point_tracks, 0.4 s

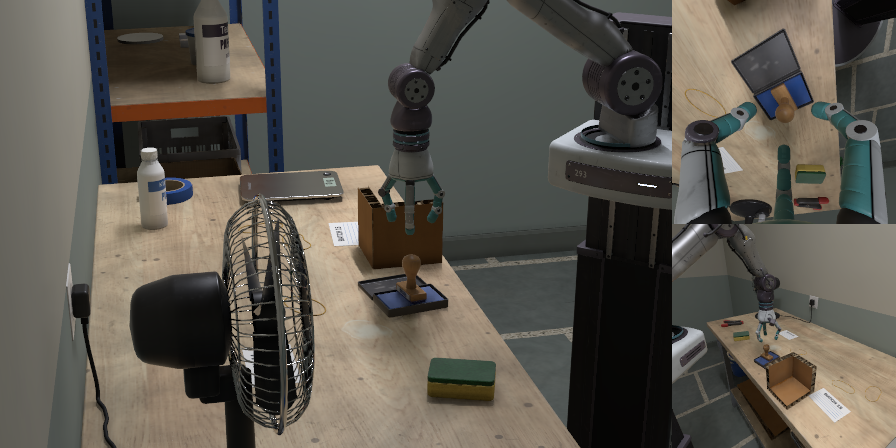R 126 -7 1875, 2 94 35, 80 19 -56, 61, tips 0 -37 123, 32 19 123, -32 19 123. Camera 1697, -2 -94 -35
0: (410.1, 149.8, 1.832)
1: (390.0, 214.0, 1.897)
2: (430.9, 223.2, 1.852)
3: (0.000, -0.037, 0.123)
4: (0.032, 0.019, 0.123)
5: (-0.032, 0.019, 0.123)

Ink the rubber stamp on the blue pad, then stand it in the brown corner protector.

0: (412.1, 160.0, 1.807)
1: (390.3, 225.2, 1.870)
2: (433.7, 233.8, 1.829)
